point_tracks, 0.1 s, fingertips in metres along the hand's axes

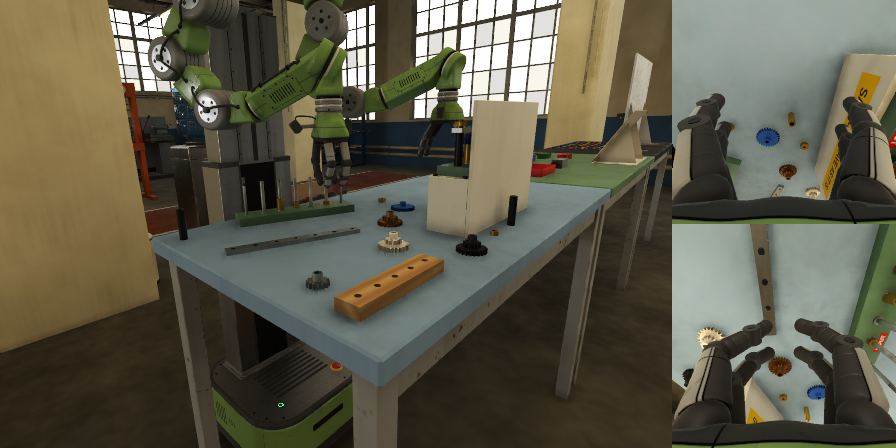R -12 -103 854, 3 96 28, -41 -25 88, 24, tips 18 -20 146, 18 20 147, -18 20 146, -18 -20 146. L 334 -217 1127, 3 96 27, 72 17 -67, 126, tips 18 74 147, 18 -74 147, -18 -74 147, -18 74 147. Base. Camera 1118, -3 -96 -27
0: (328.3, 125.5, 0.820)
1: (333.8, 180.2, 0.835)
2: (326.3, 177.5, 0.873)
3 thumb: (0.018, -0.020, 0.146)
4 index: (0.018, 0.020, 0.147)
5 middle: (-0.018, 0.020, 0.146)
6 ring: (-0.018, -0.020, 0.146)
10: (446.0, 111.4, 1.094)
11: (467.0, 153.2, 1.078)
12: (423.1, 151.4, 1.176)
13 thumb: (0.018, 0.074, 0.147)
14 index: (0.018, -0.074, 0.147)
15 middle: (-0.018, -0.074, 0.147)
16 ring: (-0.018, 0.074, 0.147)
base: (0.000, 0.000, 0.000)

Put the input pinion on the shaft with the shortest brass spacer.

0: (328.0, 131.5, 0.776)
1: (334.0, 189.2, 0.788)
2: (325.8, 186.1, 0.828)
3 thumb: (0.018, -0.021, 0.146)
5 middle: (-0.018, 0.021, 0.146)
6 ring: (-0.018, -0.021, 0.146)
10: (446.1, 111.4, 1.095)
11: (467.0, 153.2, 1.078)
12: (423.1, 151.5, 1.176)
